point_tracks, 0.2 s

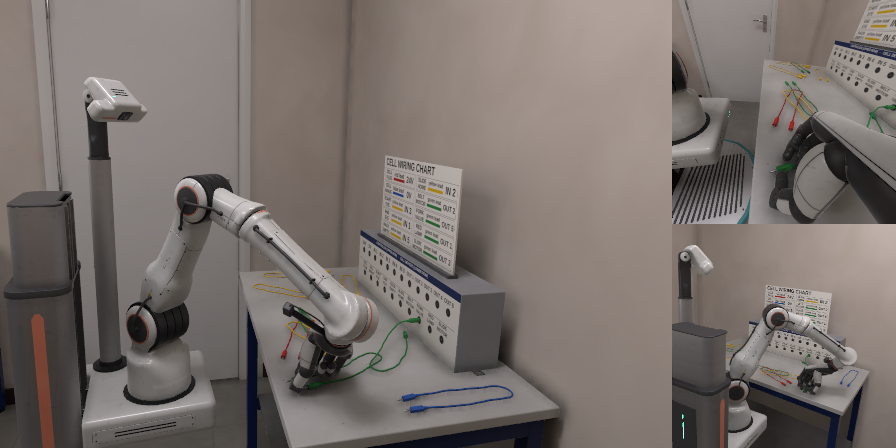R -91 359 1104, -46 86 23, 13 -20 97, 9, tips 24 45 154, 25 88 156, 9 62 105, -14 57 94, -30 56 84. Base. Camera 573, 4 -98 -20
0: (318.9, 338.6, 1.076)
1: (293.8, 384.2, 1.090)
2: (296.5, 377.7, 1.118)
3: (0.024, 0.045, 0.154)
4: (0.025, 0.088, 0.156)
5: (0.009, 0.062, 0.105)
6: (-0.014, 0.057, 0.094)
7: (-0.030, 0.056, 0.084)
base: (0.000, 0.000, 0.000)

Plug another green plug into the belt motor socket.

0: (318.9, 338.6, 1.077)
1: (294.1, 383.5, 1.093)
2: (296.2, 378.4, 1.116)
3: (0.024, 0.050, 0.154)
4: (0.025, 0.083, 0.156)
7: (-0.031, 0.056, 0.084)
